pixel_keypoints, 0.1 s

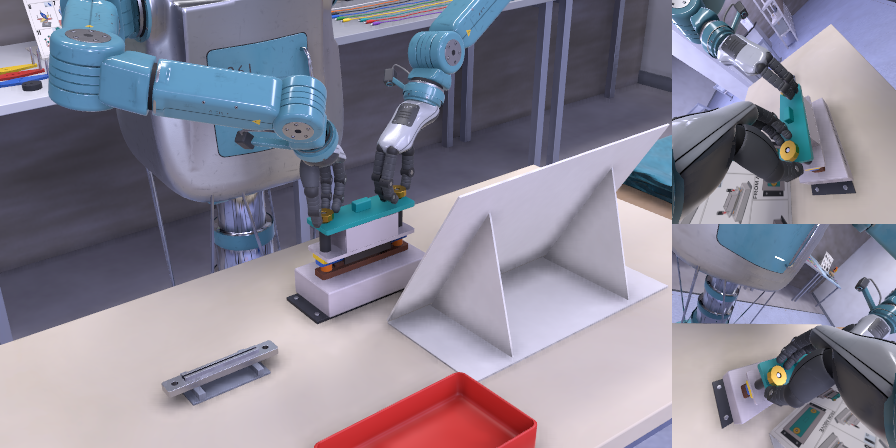R -18 -21 1290, 3 90 44, 35 -42 84, 39, tips 16 20 124, 23 74 125, 7 74 125. L 98 -57 1361, 4 89 45, 53 -40 75, 39, tips 15 -20 125, 24 -74 125, 6 -74 125. Base. Camera 713, -3 -90 -44

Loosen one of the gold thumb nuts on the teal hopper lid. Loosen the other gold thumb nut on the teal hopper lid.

R483367500476489502498468497t500500500i500500500m500500500 L559339499573436497546454501t500500500i500501500m500500500 B500500500
